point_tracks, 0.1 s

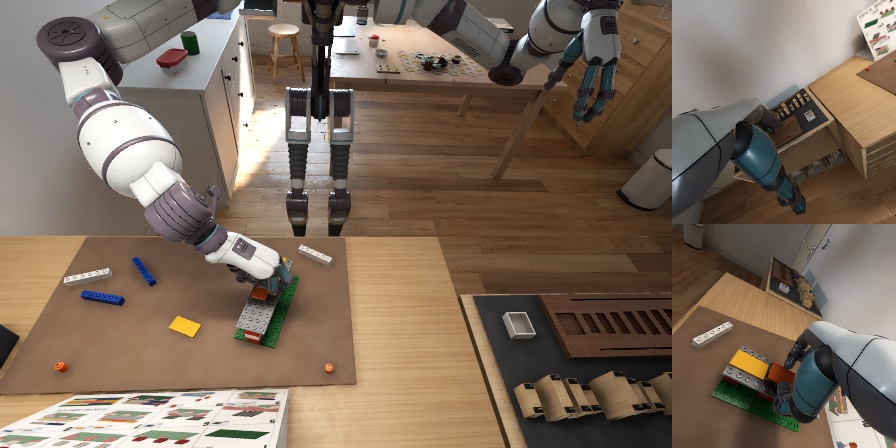R -160 139 731, -2 67 74, 96 21 -17, 13, tips 24 34 133, 26 81 135, 9 54 86. L 531 -293 754, -6 67 74, -6 -75 66, 119, tips 21 13 152, 30 -130 154, 6 -130 154. Base. Camera 748, 6 -67 -74
0: (254.6, 252.5, 0.642)
1: (256.7, 283.3, 0.734)
2: (270.3, 286.9, 0.728)
3: (0.024, 0.034, 0.133)
4: (0.026, 0.081, 0.135)
5: (0.009, 0.054, 0.086)
10: (599.1, 40.0, 0.665)
11: (549.8, 82.4, 0.800)
12: (581.6, 111.9, 0.708)
13: (0.021, 0.013, 0.152)
14: (0.030, -0.130, 0.154)
15: (0.006, -0.130, 0.154)
base: (0.000, 0.000, 0.000)

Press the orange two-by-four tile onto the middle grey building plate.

0: (257.1, 254.9, 0.647)
1: (259.3, 285.5, 0.738)
2: (271.8, 288.5, 0.734)
3: (0.024, 0.036, 0.132)
4: (0.026, 0.078, 0.134)
10: (599.0, 40.1, 0.665)
11: (549.7, 82.4, 0.801)
12: (581.5, 112.0, 0.708)
